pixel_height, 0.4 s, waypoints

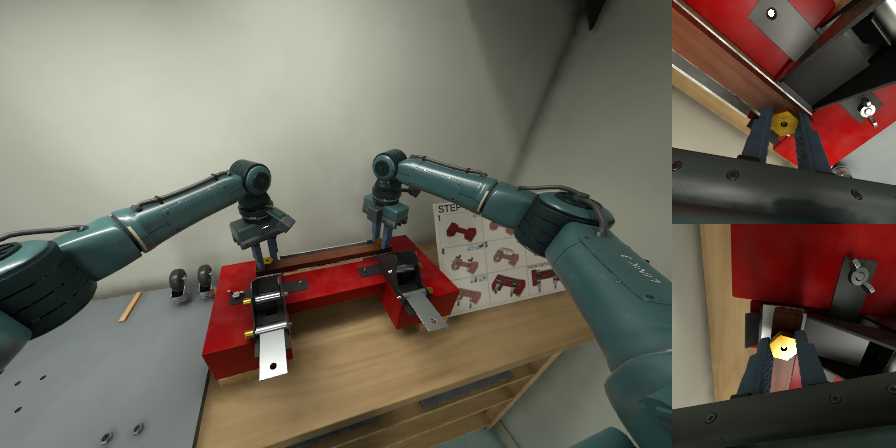R 122 354 499, 0 100 0, 59 0 -80, 24. L -166 355 417, 0 100 0, -72 0 -69, 24. Base. Head -15 31. Camera 519, 0 52 86, 100 0 0

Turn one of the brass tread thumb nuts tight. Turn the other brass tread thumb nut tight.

R380240165500612501476 L266260165500612500476 B500500500
